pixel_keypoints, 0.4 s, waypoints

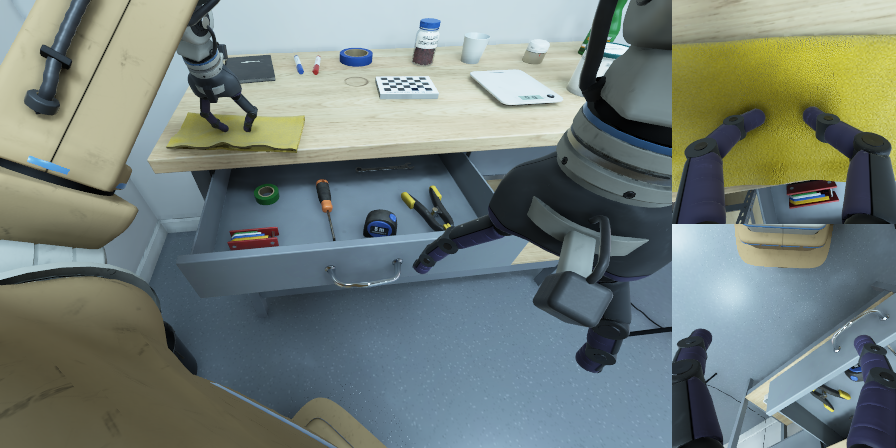R 147 72 258, 0 68 73, -79 -45 42, 126, tips 0 -74 146, 0 74 147. L -227 -219 639, 1 39 92, 100 1 -2, 34, tips 0 25 146, 0 -25 147. Camera 496, 0 -68 -74

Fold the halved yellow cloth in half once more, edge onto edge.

R743476500 L378291505413356505386356505t500500500i500500500
